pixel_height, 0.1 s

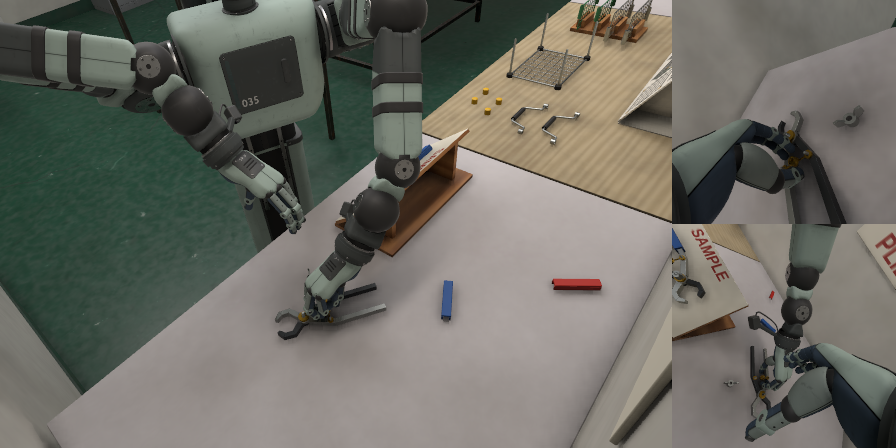R -155 494 551, 0 100 0, 89 0 -45, 81, tips 13 -10 103, 18 89 104, 3 89 105, -11 90 102. L -84 652 474, -4 100 -6, 85 7 53, 20, tips 12 -23 105, 20 -55 105, 5 -56 105, -8 -34 55. Base. Camera 675, -7 69 72, 99 11 0

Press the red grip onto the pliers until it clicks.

R272211180 L325301036500500500501t500500500i500500500m500499500r500500500 B500500500
